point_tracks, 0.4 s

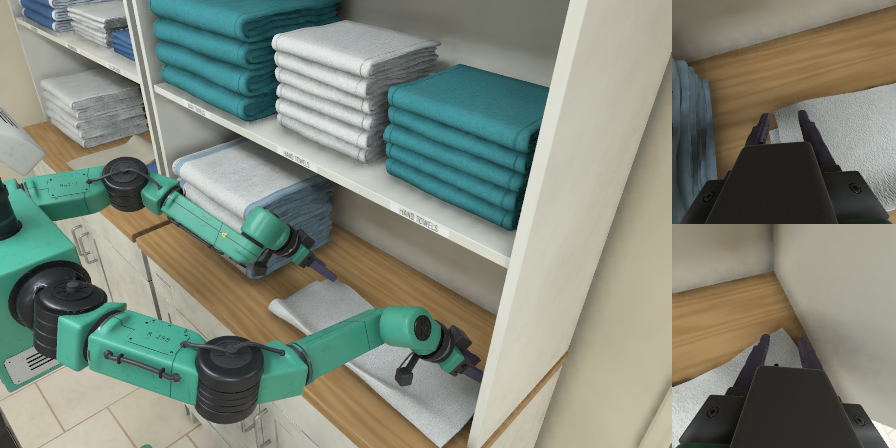R 270 272 972, 68 46 57, 31 52 -79, 42. L -24 108 1217, 55 46 70, 52 47 -71, 42. Camera 810, 0 -84 -55
0: (443.8, 347.8, 0.904)
1: (471.3, 356.8, 0.997)
2: (489.0, 381.6, 0.948)
10: (293.8, 247.5, 1.133)
11: (331.7, 276.7, 1.195)
12: (318.2, 262.6, 1.239)

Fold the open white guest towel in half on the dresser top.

0: (445.2, 349.7, 0.905)
1: (472.2, 358.3, 0.999)
2: (489.8, 383.2, 0.950)
10: (294.5, 248.0, 1.137)
11: (332.4, 277.2, 1.198)
12: (318.9, 263.4, 1.243)
